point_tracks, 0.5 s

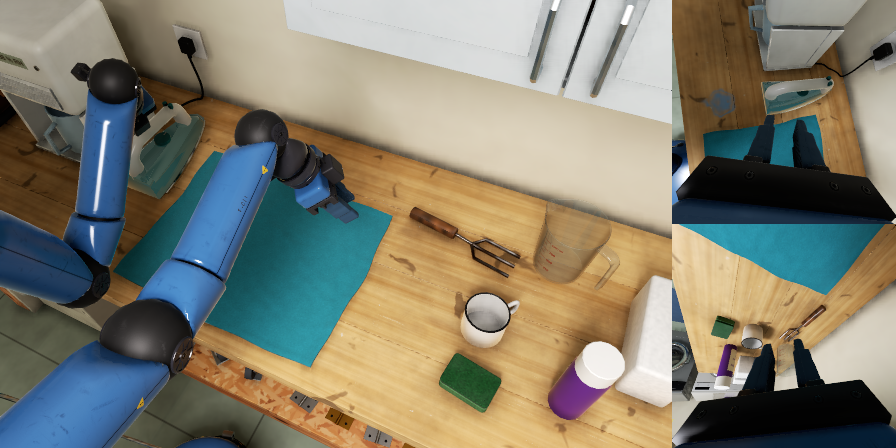R 18 -30 925, 55 42 72, -16 -80 58, 28. L -402 -193 1072, -23 14 96, 71 -66 26, 28. Camera 1001, -6 -58 -81
0: (303.8, 171.2, 0.839)
1: (347.7, 216.6, 0.911)
2: (342.9, 194.6, 0.940)
10: (123.2, 104.7, 0.957)
11: (141.8, 118.4, 1.079)
12: (122.2, 133.2, 1.066)

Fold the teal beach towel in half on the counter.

0: (307.9, 193.6, 0.883)
1: (349.6, 235.3, 0.955)
2: (344.9, 213.5, 0.984)
10: (134.2, 127.2, 1.001)
11: (150.9, 137.9, 1.123)
12: (132.2, 152.4, 1.111)
